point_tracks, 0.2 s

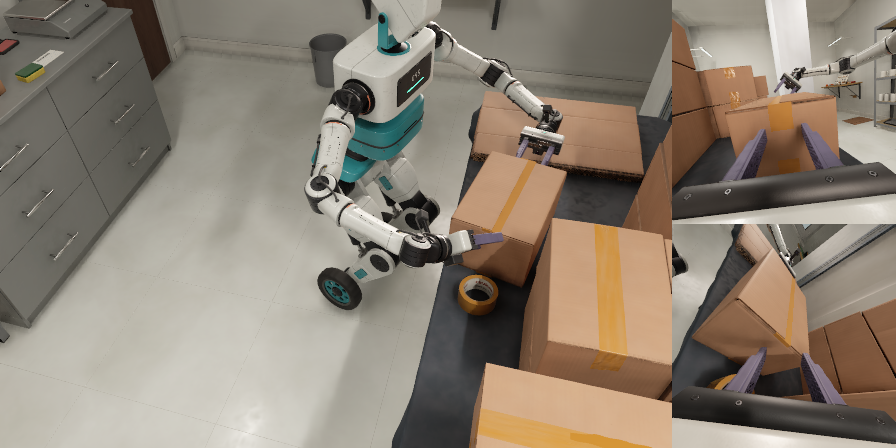R 386 44 1423, 80 -7 60, 56 -28 -78, 64. L 587 -177 1697, -50 64 -59, -87 -32 38, 64. Base. Camera 1248, -6 -70 -71
0: (454.3, 244.6, 1.351)
1: (473.3, 244.3, 1.455)
2: (498.6, 235.9, 1.390)
10: (538.5, 143.1, 1.767)
11: (513.8, 161.1, 1.713)
12: (541.3, 168.8, 1.681)
base: (0.000, 0.000, 0.000)

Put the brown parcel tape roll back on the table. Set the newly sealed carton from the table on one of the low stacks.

0: (453.6, 254.7, 1.384)
1: (472.3, 253.8, 1.488)
2: (497.0, 246.0, 1.423)
10: (538.0, 144.1, 1.764)
11: (513.2, 162.1, 1.710)
12: (540.8, 169.8, 1.677)
